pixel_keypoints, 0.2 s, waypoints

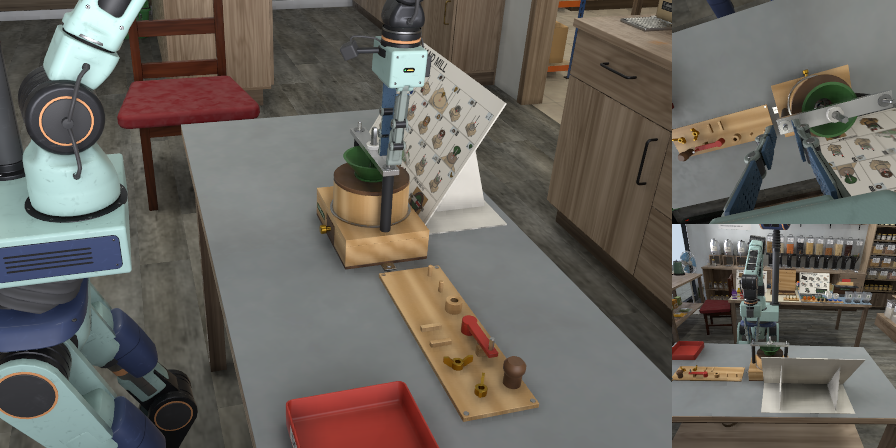R 94 -131 1245, -5 87 49, -27 -48 84, 30. Base. Camera 1521, 2 -87 -49

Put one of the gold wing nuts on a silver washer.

R565277476565389475553370479
